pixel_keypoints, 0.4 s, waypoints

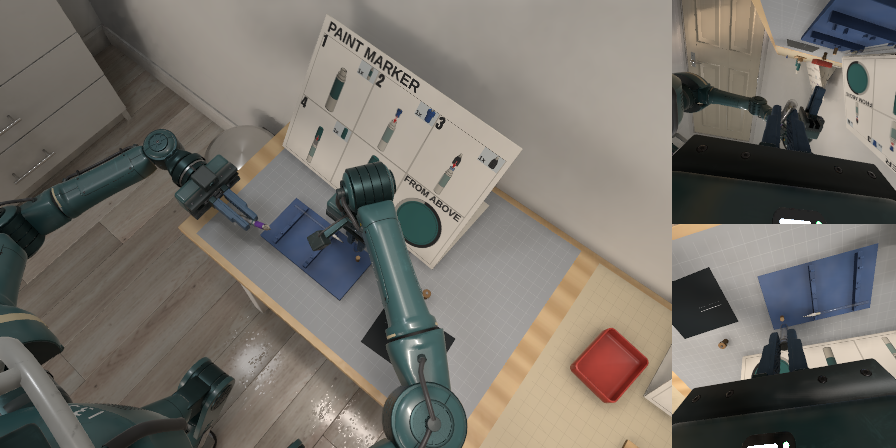R 39 30 842, -2 38 92, -76 -60 23, 11. L -157 -8 844, 76 62 -18, 64 -70 31, 10. Base. Camera 898, 0 -40 -91

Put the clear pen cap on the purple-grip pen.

R522517377496529402487515388 L363431500415486498407498502 B500500500
